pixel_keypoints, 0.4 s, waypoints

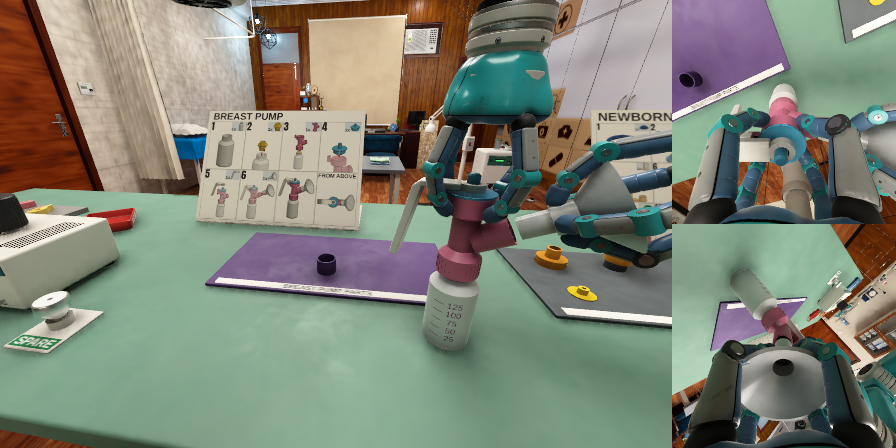R 203 -7 229, -74 28 60, -43 -90 -10, 23, tips 0 -19 121, 18 0 121, 0 17 121, -17 0 121. L 138 -22 265, 0 92 39, 97 -9 22, 42, tips 0 27 123, 29 0 123, 0 -29 123, -26 0 122. Base. Head 36 23. Camera 254, 0 -92 -39

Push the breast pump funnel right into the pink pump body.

R903404545721510527710468534t500509496i481504490m500482491r520504490 L663262499653463493615469505t500484493i475499489m502525489r521499491 B500500500 E499500
